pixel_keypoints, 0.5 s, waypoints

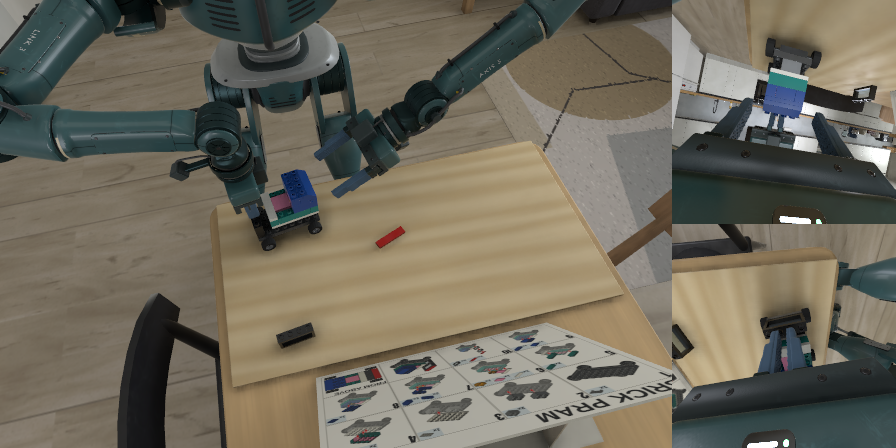R -157 -30 774, 5 50 86, -37 -80 48, 9. L -11 -97 778, -80 53 28, 37 80 -48, 84. Base. Camera 752, -4 -50 -86

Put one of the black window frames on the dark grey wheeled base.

R399415500417486498413465502 L518393520477479518459418518 B500500500
